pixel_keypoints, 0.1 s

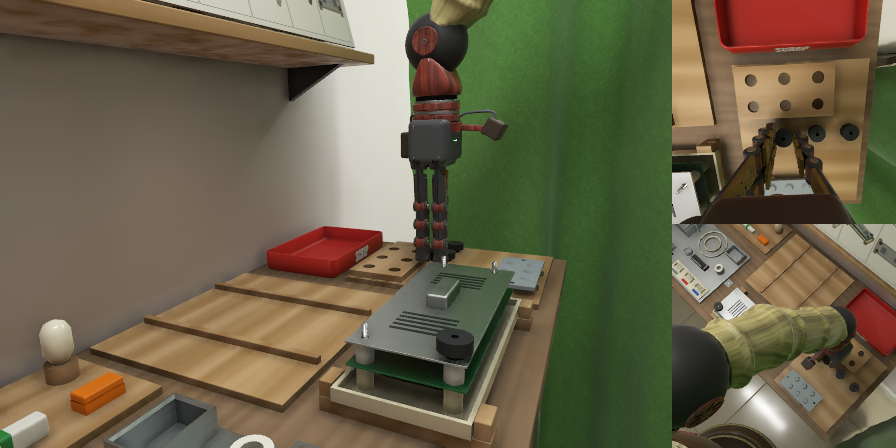R 145 31 695, 4 98 21, 48 -21 86, 24. Camera 1056, -3 -97 -22

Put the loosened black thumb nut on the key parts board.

R599413500594541504602531498
